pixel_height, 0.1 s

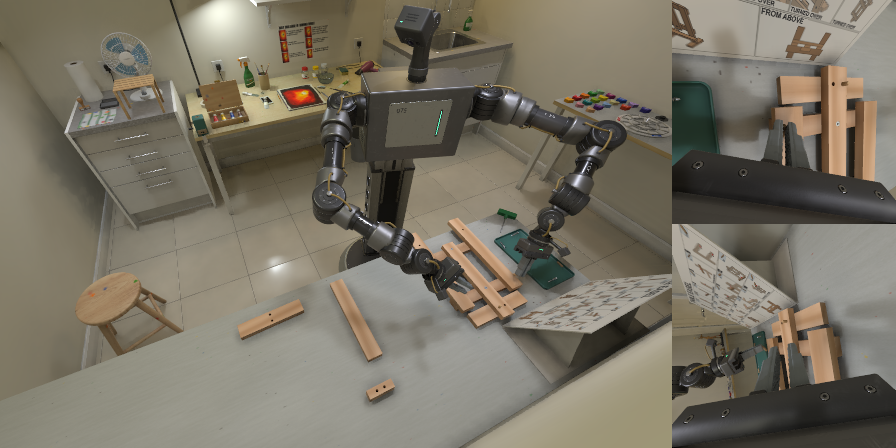R 385 829 506, 82 57 -7, -56 77 -30, 12. L 631 904 609, -26 88 -41, -94 -33 -10, 6. Base. Camera 975, -1 73 69, 100 2 0

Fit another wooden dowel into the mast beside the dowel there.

R464287146500500500501 L518278079472520498494 B500500500
